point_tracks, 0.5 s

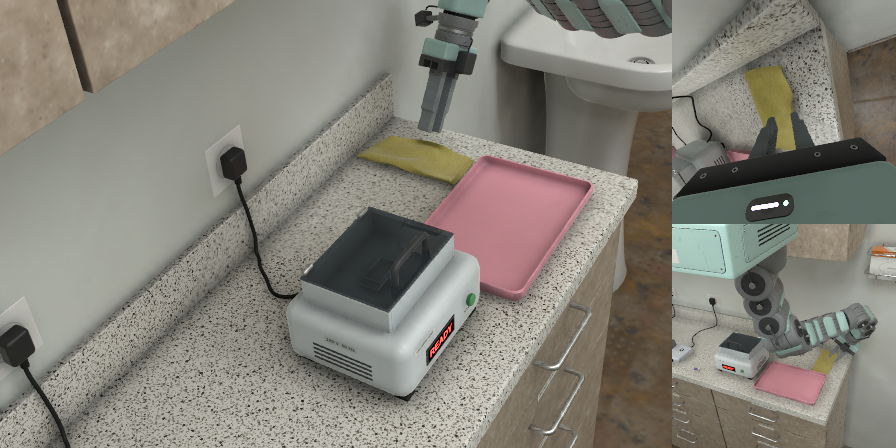R 166 -174 1626, -23 94 24, 57 -7 82, 25. Base. Camera 928, -9 -78 -62
0: (447.6, 55.8, 1.597)
1: (423.6, 123.4, 1.607)
2: (436.1, 123.7, 1.644)
base: (0.000, 0.000, 0.000)

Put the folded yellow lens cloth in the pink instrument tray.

0: (450.7, 51.8, 1.560)
1: (424.0, 120.1, 1.590)
2: (444.6, 119.4, 1.620)
